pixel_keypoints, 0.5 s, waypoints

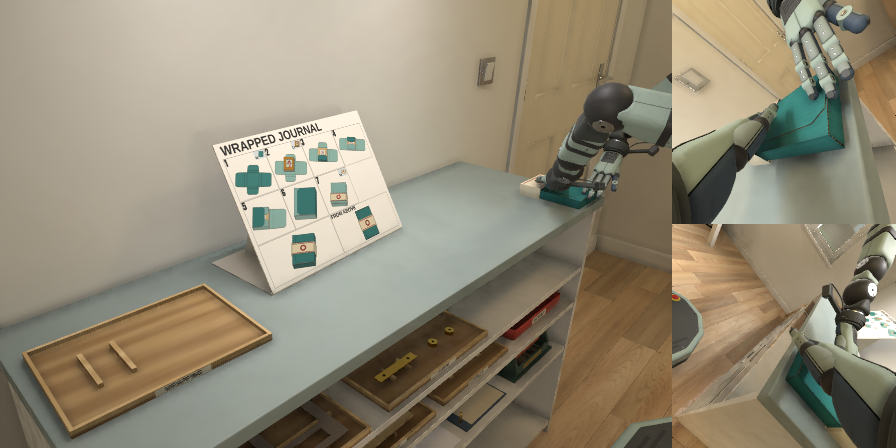R 744 -81 1492, -2 92 40, -70 27 -66, 24, tips 47 87 63, 23 121 81, 4 126 89, -15 121 82. L 588 -56 1464, 7 78 62, -11 63 -77, 25, tips 47 -87 62, 22 -120 81, 4 -129 85, -15 -122 81. Base. Camera 1397, 0 -91 -40

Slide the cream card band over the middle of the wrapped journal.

R769392508763450510756458507t500500500i500501499m500503497r497495505 L721414503715476503713467496t500500500i500499500m502511511r500501501 B500500500
